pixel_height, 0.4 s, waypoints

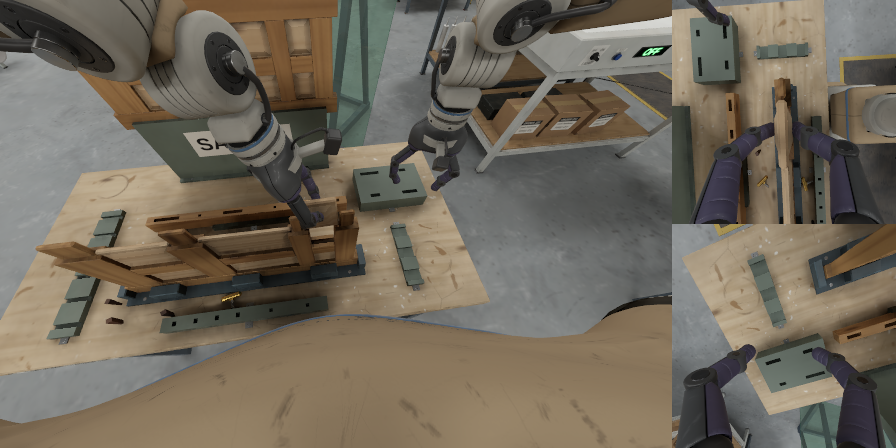R 174 379 319, -1 100 -2, -97 0 24, 66, tips 0 -42 146, 0 41 147. L -33 321 211, 34 94 5, 12 1 -99, 13, tips 0 15 145, 0 -15 146. Base. Camera 611, 0 87 49, 100 0 0

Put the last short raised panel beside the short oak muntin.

R415181232500500500499t500500500i500500500 L315209284501498499487t500475487i500536478 B500500500
